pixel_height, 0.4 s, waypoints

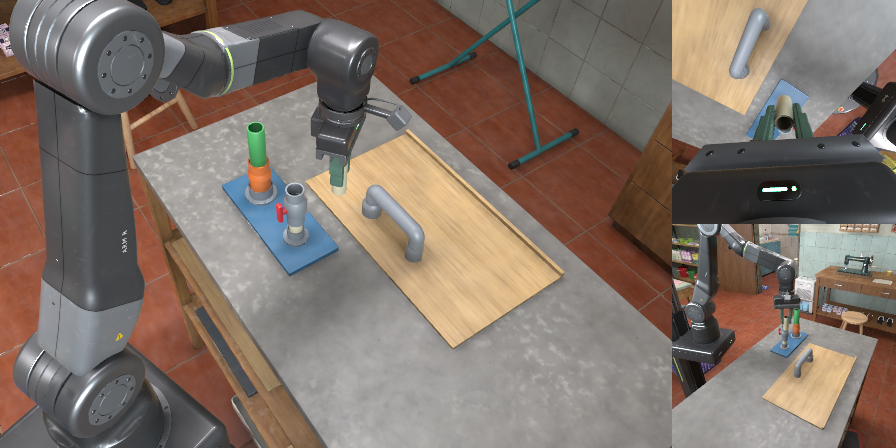R 27 737 712, 0 100 -1, -30 -1 -95, 24. Base. Camera 958, 2 77 63, 100 -3 0

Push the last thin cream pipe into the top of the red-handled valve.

R297154232501502500476 B500500500
